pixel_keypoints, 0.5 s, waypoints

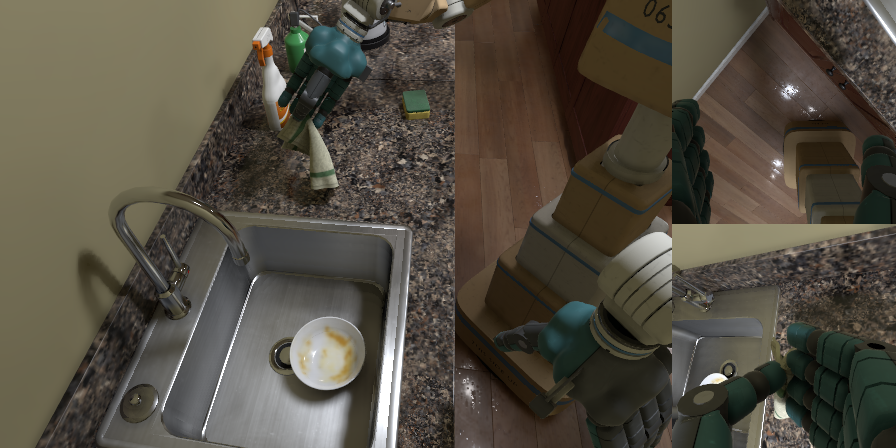R -73 -244 946, -54 71 46, 9 -49 87, 0, tips 0 -11 176, 43 13 182, 14 13 182, -14 13 182, -43 13 182. L 302 223 583, 8 64 77, -58 -60 56, 156, tips 0 97 180, 43 -93 183, 14 -93 183, -14 -93 183, -43 -93 183. Camera 1650, -8 -64 -77

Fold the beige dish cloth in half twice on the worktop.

R496256458459331448460327450t500510495i500495498m500495498r500495498l500495498 L760696500
